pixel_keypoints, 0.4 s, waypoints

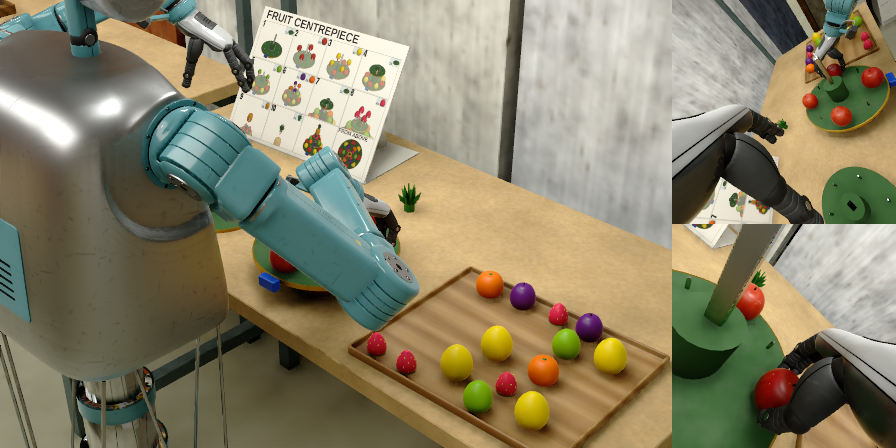R 55 47 1806, 2 86 51, 78 -33 53, 49, tips 15 14 124, 21 77 126, 4 78 125. L -226 -265 1947, 2 86 51, -98 -8 18, 96, tips 15 12 123, 21 -106 124, 4 -106 125. Base. Camera 1897, -2 -86 -51

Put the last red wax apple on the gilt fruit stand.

R530451500513552499546529502t500494500i500507500m500507500 L375199500 B500500500
